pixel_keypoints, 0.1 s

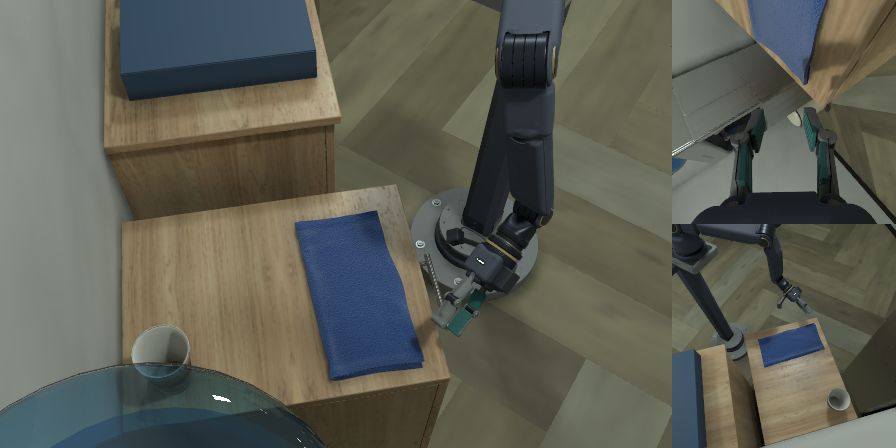R 187 161 1180, -58 81 7, 56 34 75, 45. Camera 1754, -1 -56 -83

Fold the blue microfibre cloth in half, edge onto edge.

R666536477612616474632634481
